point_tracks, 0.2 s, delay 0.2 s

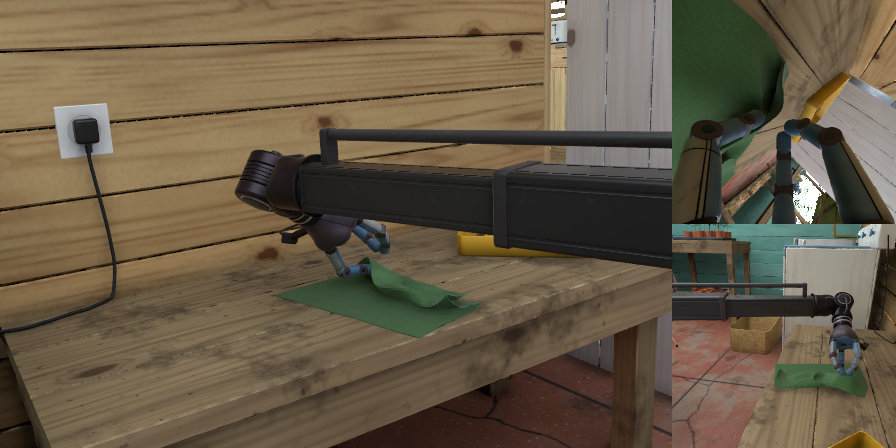R 67 41 1106, 68 42 60, 41 -90 16, 19, tips 0 -34 147, 8 4 146, -9 5 147. Camera 762, -6 -97 -22
0: (325.1, 217.4, 1.034)
1: (370.8, 258.9, 1.103)
2: (380.2, 237.4, 1.109)
3: (0.000, -0.034, 0.147)
4: (0.008, 0.004, 0.146)
5: (-0.009, 0.005, 0.147)

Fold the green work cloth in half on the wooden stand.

0: (329.8, 216.2, 1.044)
1: (374.6, 257.6, 1.113)
2: (384.0, 236.2, 1.120)
3: (0.000, -0.033, 0.147)
